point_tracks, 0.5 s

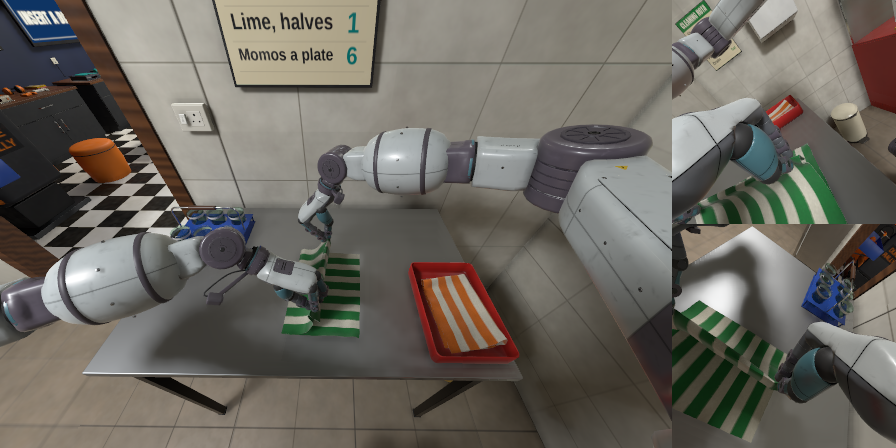R -39 39 730, 31 71 63, -95 18 26, 0, tips 18 48 153, 30 61 154, 6 64 154. L -55 199 559, 31 71 63, -95 17 27, 0, tips 22 -42 152, 29 -58 153, 7 -55 151. Base. Head 0 43. Camera 1502, 0 -73 -68
0: (309.0, 207.0, 0.654)
1: (325.8, 234.3, 0.727)
2: (320.1, 235.3, 0.732)
3: (0.018, 0.048, 0.153)
4: (0.030, 0.061, 0.154)
5: (0.006, 0.064, 0.154)
10: (292.3, 275.6, 0.483)
11: (309.4, 303.1, 0.561)
12: (316.7, 302.5, 0.556)
13: (0.022, -0.042, 0.152)
14: (0.029, -0.058, 0.153)
15: (0.007, -0.055, 0.151)
base: (0.000, 0.000, 0.000)
head: (0.000, 0.750)

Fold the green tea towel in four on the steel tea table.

0: (329.4, 219.5, 0.682)
1: (346.4, 243.9, 0.752)
2: (340.9, 245.1, 0.759)
3: (0.026, 0.079, 0.138)
4: (0.028, 0.039, 0.144)
5: (0.007, 0.053, 0.148)
10: (320.5, 288.6, 0.511)
11: (336.8, 312.7, 0.587)
12: (343.9, 311.9, 0.580)
13: (0.025, -0.072, 0.140)
14: (0.029, -0.040, 0.144)
15: (0.007, -0.050, 0.149)
